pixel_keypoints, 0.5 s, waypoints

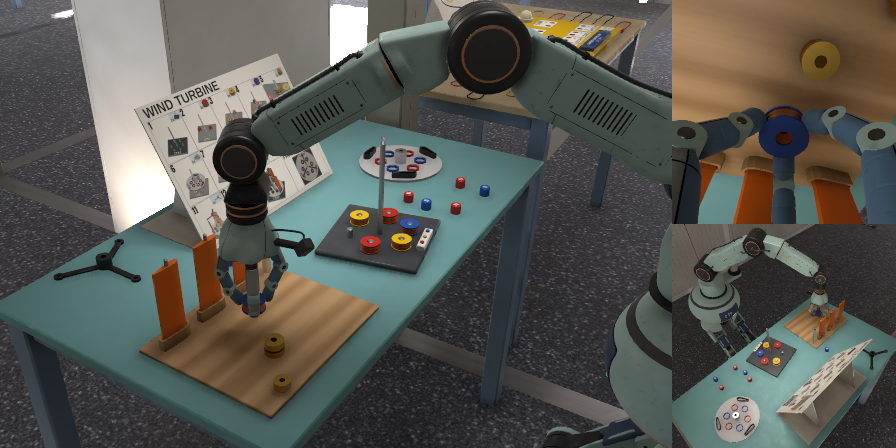R -128 117 1069, 0 87 50, -77 32 -55, 31, tips 0 -24 147, 20 12 146, -20 11 146. Base. Camera 713, 0 -86 -50

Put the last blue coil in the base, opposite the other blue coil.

R453465571465555563447566572t500514494i484489491m515491492
